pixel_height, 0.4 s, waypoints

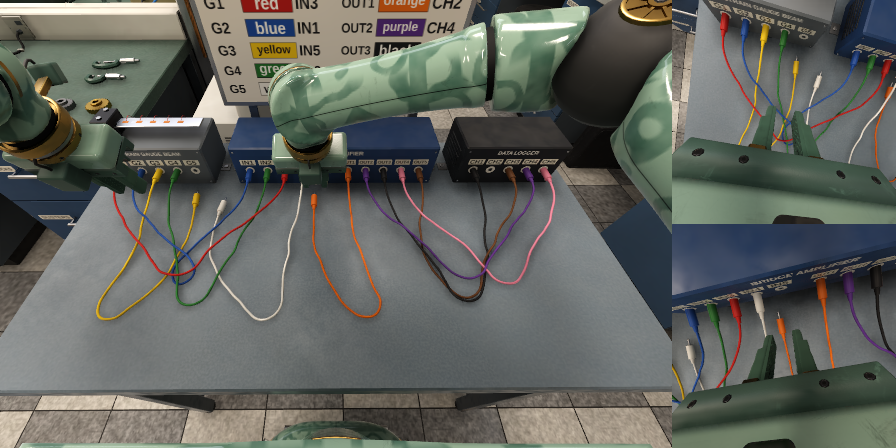R -39 386 390, 0 94 34, 100 -1 2, 23. L -318 318 312, 0 94 34, 100 0 0, 23. Base. Head 0 53. Camera 471, 0 80 60, 100 0 0

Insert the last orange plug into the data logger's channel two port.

R311180085500500500500 L127184154 B500500500 E501500
